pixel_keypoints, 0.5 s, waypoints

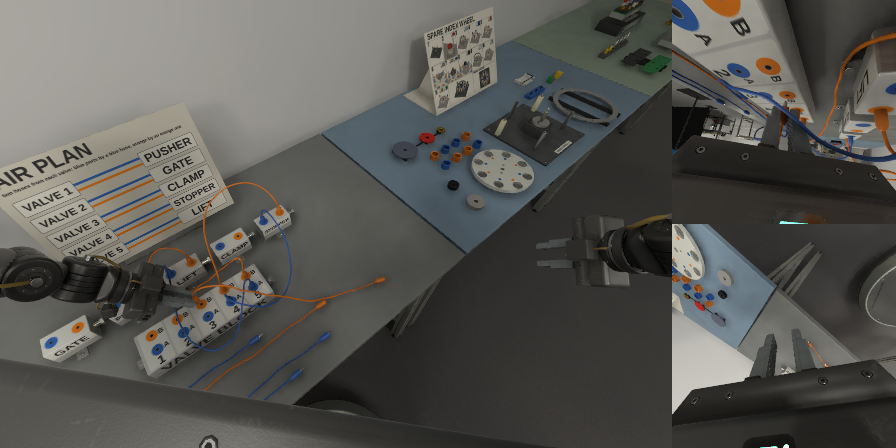R 399 59 580, -22 15 96, -7 98 -17, 22. L -338 174 706, 69 34 64, -15 -80 58, 11. Base. Camera 751, 0 -59 -81

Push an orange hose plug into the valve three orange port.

R777538501 L299596507356605501354617510 B500500500
